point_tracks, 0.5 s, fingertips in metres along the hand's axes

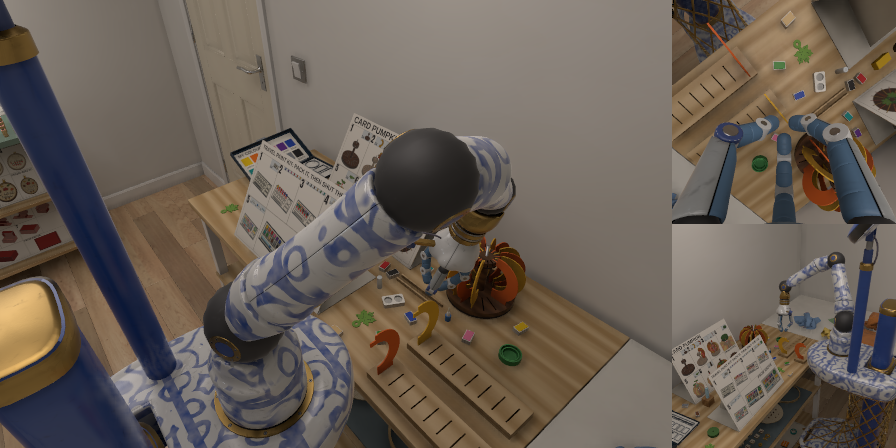R 193 119 879, -20 68 71, 49 -56 67, 14, tips 0 -15 147, 13 7 147, -13 8 146. Base. Camera 821, -6 -80 -60
0: (456.7, 243.8, 0.795)
1: (429.8, 288.9, 0.868)
2: (435.7, 277.7, 0.891)
3 thumb: (0.000, -0.015, 0.147)
4 index: (0.013, 0.007, 0.147)
5 middle: (-0.013, 0.008, 0.146)
base: (0.000, 0.000, 0.000)

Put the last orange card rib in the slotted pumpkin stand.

0: (445.8, 246.7, 0.793)
1: (420.7, 296.7, 0.855)
2: (420.7, 283.9, 0.881)
3 thumb: (0.000, -0.014, 0.147)
5 middle: (-0.012, 0.007, 0.146)
